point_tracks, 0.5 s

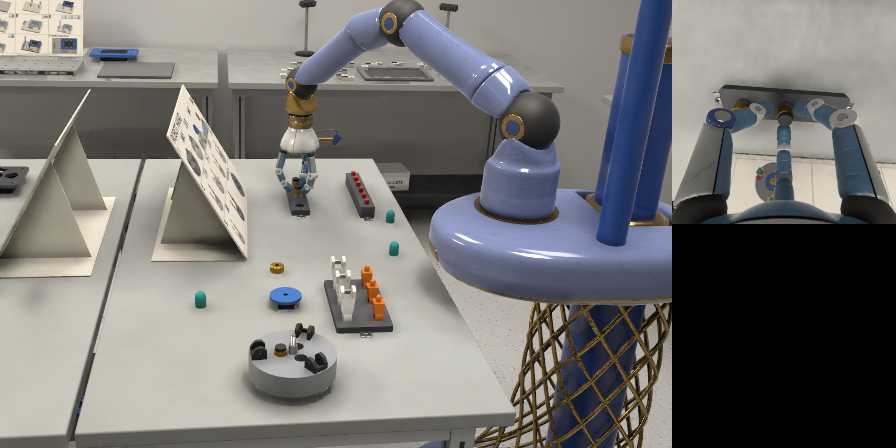R -90 -93 1911, -4 92 39, -30 36 -88, 28, tips 0 -22 146, 19 11 146, -19 11 147. Base. Camera 1526, 4 -92 -39
0: (299.1, 136.8, 1.865)
1: (301.1, 181.5, 1.932)
2: (294.4, 187.6, 1.890)
3: (0.000, -0.022, 0.146)
4: (0.019, 0.011, 0.146)
5: (-0.019, 0.011, 0.147)
base: (0.000, 0.000, 0.000)

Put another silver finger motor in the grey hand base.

0: (298.9, 137.7, 1.864)
1: (300.3, 182.6, 1.929)
2: (294.4, 188.0, 1.892)
3: (0.000, -0.017, 0.146)
4: (0.015, 0.009, 0.146)
5: (-0.014, 0.008, 0.147)
